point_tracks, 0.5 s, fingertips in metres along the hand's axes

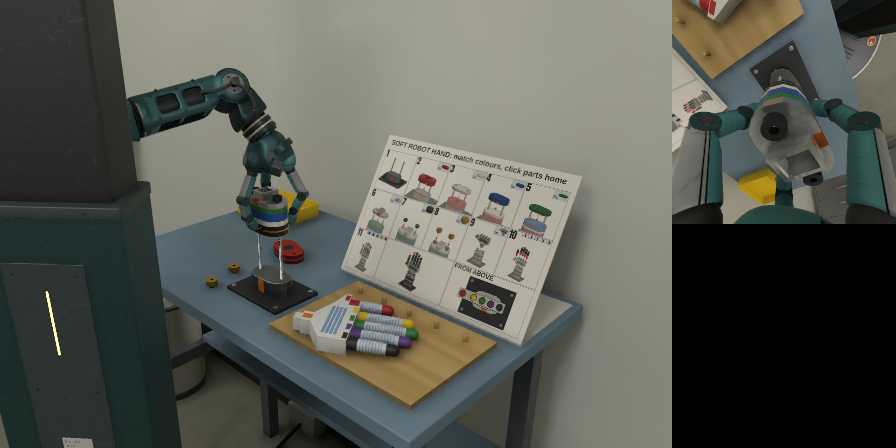R -121 -16 1182, 1 93 38, -97 -9 25, 60, tips 0 -36 152, 37 21 153, -31 18 152. Base. Camera 590, -1 -93 -38
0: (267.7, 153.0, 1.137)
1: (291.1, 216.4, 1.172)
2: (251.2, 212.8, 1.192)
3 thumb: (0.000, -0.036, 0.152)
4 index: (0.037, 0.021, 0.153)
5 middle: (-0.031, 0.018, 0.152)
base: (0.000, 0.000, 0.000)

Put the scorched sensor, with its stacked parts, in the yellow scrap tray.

0: (268.0, 150.4, 1.136)
1: (287.6, 213.6, 1.173)
2: (254.9, 210.6, 1.189)
3 thumb: (0.001, -0.029, 0.150)
4 index: (0.021, 0.011, 0.148)
5 middle: (-0.020, 0.017, 0.150)
